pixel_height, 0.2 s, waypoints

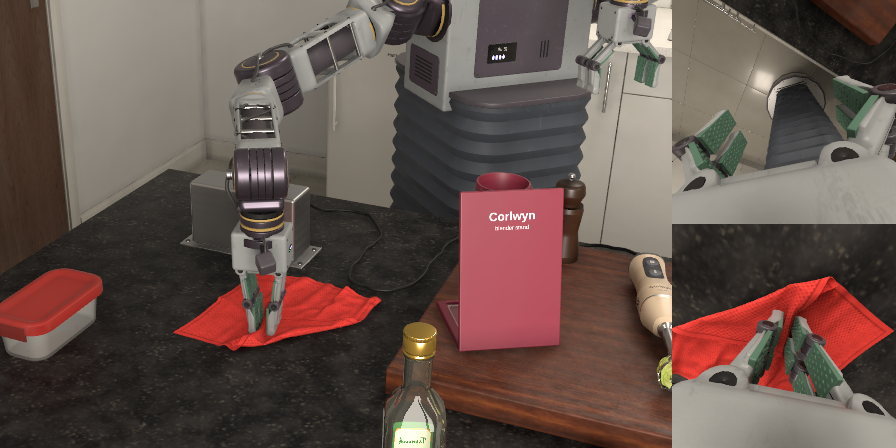R -92 741 1290, 2 100 0, -99 2 16, 14. L 506 491 1686, 0 100 0, -92 0 -39, 112. Camera 761, 1 41 91, 100 -2 0

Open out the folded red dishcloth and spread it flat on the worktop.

R264315020500500500500 L616086270500500500500
